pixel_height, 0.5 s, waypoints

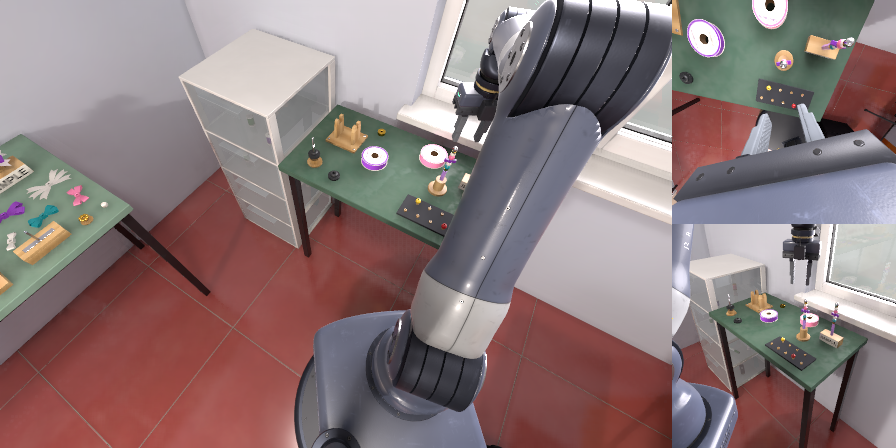R 308 484 549, 0 100 0, 100 0 -2, 40. Base. Camera 755, 0 85 53, 100 0 0

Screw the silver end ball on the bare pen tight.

done
